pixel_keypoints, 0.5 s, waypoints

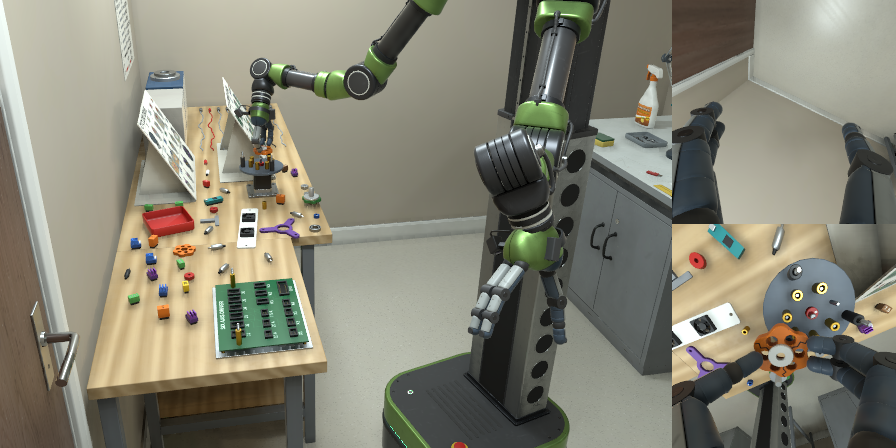R -231 -235 2074, 1 89 47, 19 -46 87, 42, tips 0 -29 128, 12 30 131, -12 30 131. L 259 148 918, -16 99 -3, 87 15 47, 126, tips 0 75 145, 12 -74 147, -12 -74 147. Base. Camera 1654, 1 -90 -43

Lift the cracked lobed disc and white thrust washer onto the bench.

R431366453427426459440419448t500507498i500495498m500495498 L696530500
